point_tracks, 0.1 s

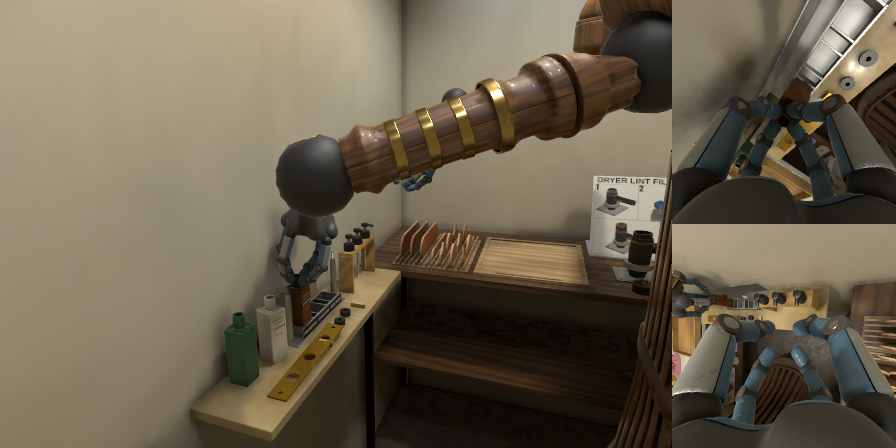R 200 -130 1392, -56 83 3, 77 50 39, 42, tips 0 -31 178, 31 0 179, 0 31 179, -31 0 179. L -92 123 1085, -25 94 22, 59 -4 81, 20, tips 0 20 176, 19 0 176, 0 -19 175, -20 0 175. Base. Camera 552, -4 -96 -27
0: (423.9, 146.4, 1.389)
1: (394.0, 174.0, 1.380)
2: (408.8, 185.2, 1.404)
3: (0.000, -0.031, 0.178)
4: (0.031, 0.000, 0.179)
5: (0.000, 0.031, 0.179)
6: (-0.031, 0.000, 0.179)
10: (307.7, 227.1, 1.059)
11: (301.2, 274.2, 1.101)
12: (290.1, 276.4, 1.069)
13: (0.000, 0.020, 0.176)
14: (0.019, 0.000, 0.176)
15: (0.000, -0.019, 0.175)
16: (-0.020, 0.000, 0.175)
base: (0.000, 0.000, 0.000)

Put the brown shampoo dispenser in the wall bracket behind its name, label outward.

0: (423.8, 146.4, 1.389)
1: (393.9, 174.0, 1.380)
2: (408.7, 185.3, 1.405)
5: (0.000, 0.032, 0.179)
10: (309.1, 227.4, 1.057)
11: (299.3, 274.6, 1.095)
12: (292.5, 275.8, 1.075)
13: (0.000, 0.018, 0.175)
14: (0.015, 0.000, 0.174)
15: (0.000, -0.016, 0.174)
16: (-0.015, 0.000, 0.173)
